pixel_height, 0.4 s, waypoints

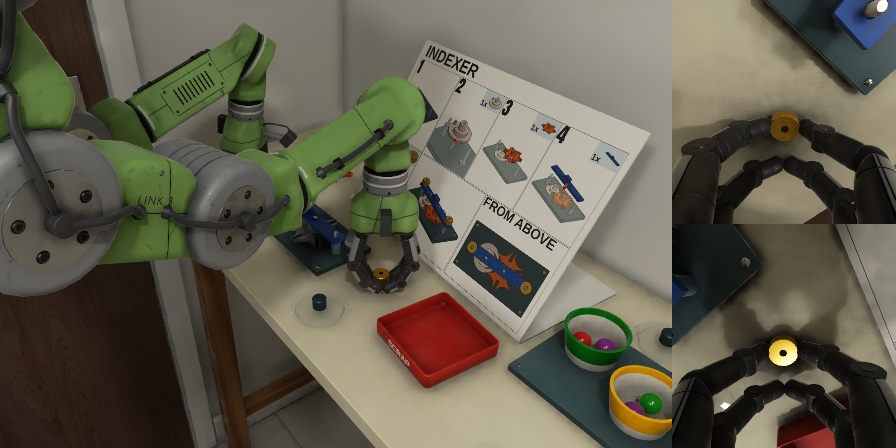R 59 552 665, 0 100 -8, 100 0 -2, 21, tips 18 -19 147, 18 18 147, -18 7 143, -18 -7 143. L -176 551 926, -13 99 4, -30 0 -96, 21, tips 18 19 147, 18 -18 147, -18 -7 143, -18 7 143. Base. Camera 569, -1 56 83, 100 1 0

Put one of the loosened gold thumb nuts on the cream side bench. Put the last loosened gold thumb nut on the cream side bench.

R381268035500502500506t500497500i500503500m500504500r500496500 L241178036500501500506t500503500i500497500m500496500r500504500 B500500500
